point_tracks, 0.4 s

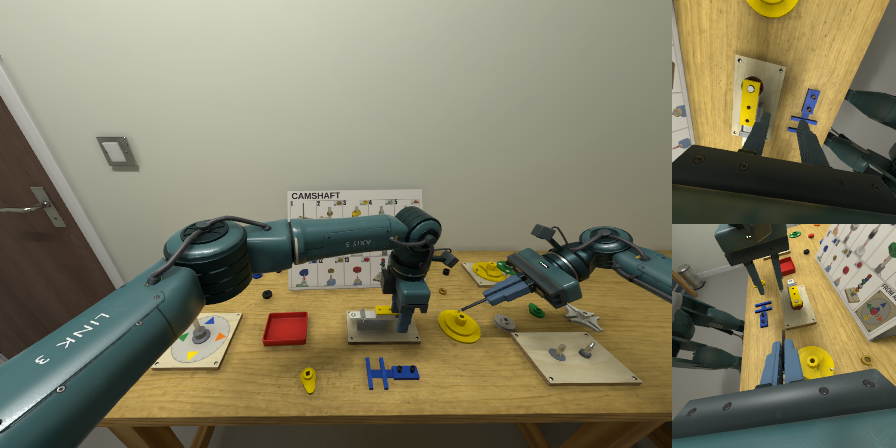R 325 151 465, -82 52 25, -2 -45 89, 4. L 132 193 466, 0 89 46, 1 46 -89, 38. Base. Camera 1312, 0 -89 -46
0: (552.9, 268.8, 0.435)
1: (495.4, 300.3, 0.454)
2: (487.9, 291.5, 0.476)
10: (406.8, 269.9, 0.411)
11: (402.2, 327.9, 0.440)
12: (395.0, 304.9, 0.492)
base: (0.000, 0.000, 0.000)

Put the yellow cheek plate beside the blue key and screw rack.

0: (553.0, 268.8, 0.435)
1: (494.8, 299.5, 0.456)
2: (488.5, 292.2, 0.474)
10: (402.7, 256.3, 0.451)
11: (398.6, 310.1, 0.481)
12: (392.3, 290.5, 0.532)
